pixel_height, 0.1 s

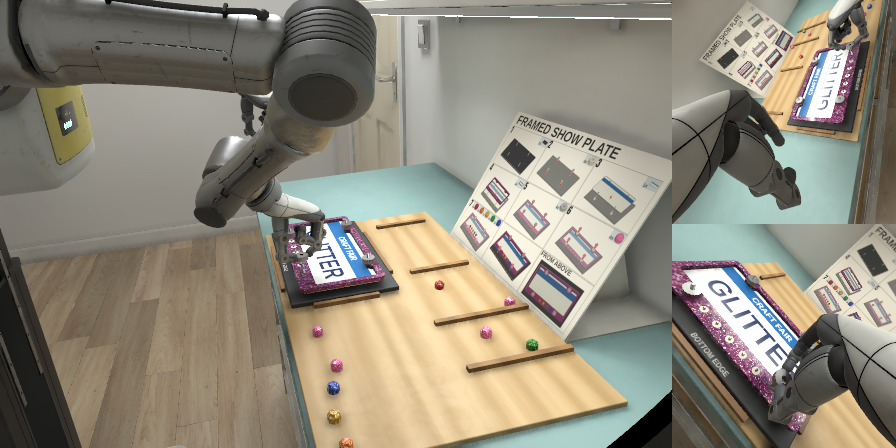R -94 429 865, 0 100 0, 85 0 53, 9, tips 17 34 122, 18 70 123, 7 48 68, -11 46 60. L -195 289 1235, 0 100 0, -84 0 54, 18, tips 16 -27 122, 17 -75 124, 7 -47 80, -11 -43 72. Base. Camera 500, -3 39 92, 100 7 0

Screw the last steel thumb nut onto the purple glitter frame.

R300260064500500500491t500506498i501493498m500500500r500500500 L262138211500500500499t500500500i499500500m500500501r500500500 B500500500
